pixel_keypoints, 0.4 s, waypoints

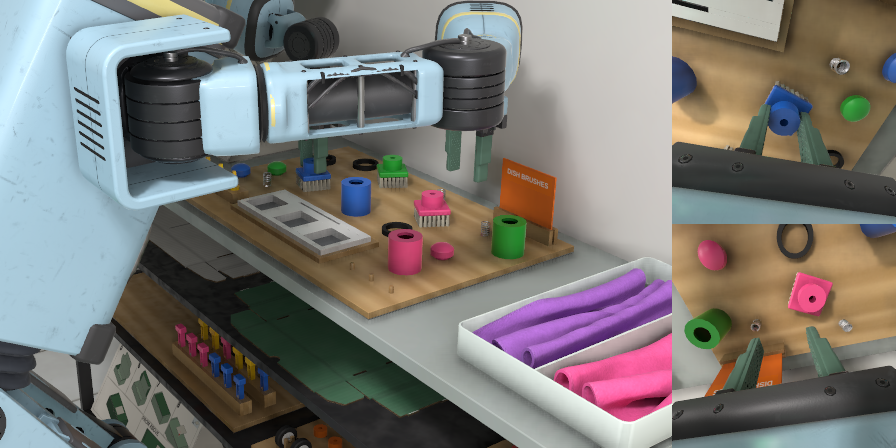R 199 -85 1533, 0 92 39, -57 -32 76, 51. L -39 -105 1717, 0 92 38, -56 -32 77, 32. Base. Camera 612, 0 -92 -38

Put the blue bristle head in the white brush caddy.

R633301500 L476281486470380485485390488 B500500500
